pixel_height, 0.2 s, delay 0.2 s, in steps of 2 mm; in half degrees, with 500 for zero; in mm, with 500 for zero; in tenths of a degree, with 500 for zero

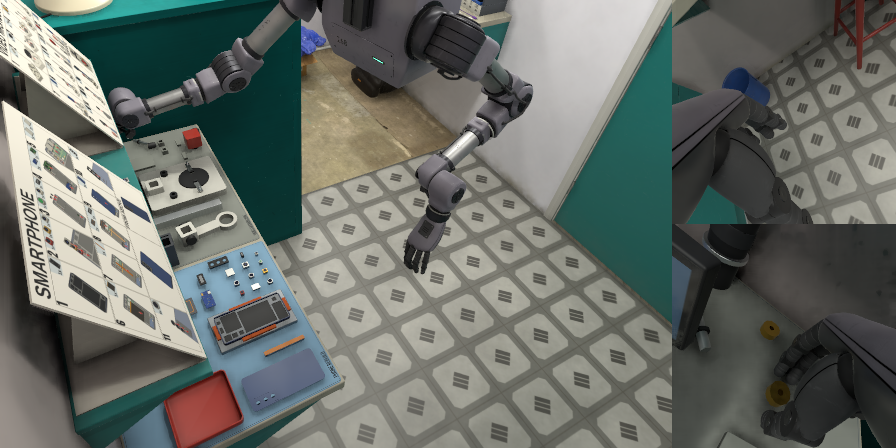R -653 986 1110, 0 100 0, -88 0 -48, 37, tips 15 21 124, 23 72 126, 5 73 126, -11 40 66, -27 37 60. L 300 1031 867, 31 94 16, 73 -34 60, 96, tips 15 12 123, 26 -105 124, 5 -106 125, -16 -106 122, -40 -102 103. Base. Camera 1857, 4 73 68, 100 -5 0

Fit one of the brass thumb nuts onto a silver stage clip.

R106169434500501500483t500507500i499489499m500490499r500500500l500500500 L422249413 B500500500
